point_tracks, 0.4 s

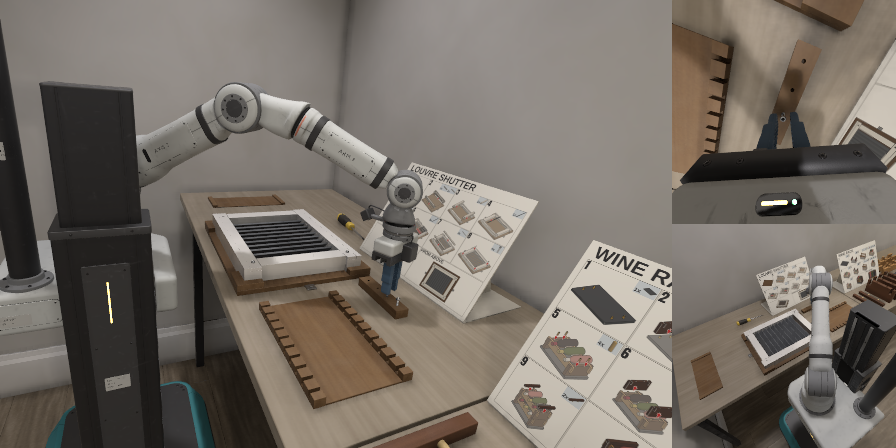R 119 139 872, -10 94 33, 63 -20 75, 17. Base. Camera 445, 9 -94 -32
0: (396.5, 235.2, 0.833)
1: (384.0, 288.0, 0.858)
2: (392.8, 282.7, 0.886)
base: (0.000, 0.000, 0.000)

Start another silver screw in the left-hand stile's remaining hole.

0: (396.6, 235.1, 0.833)
1: (386.2, 286.6, 0.864)
2: (390.9, 283.8, 0.879)
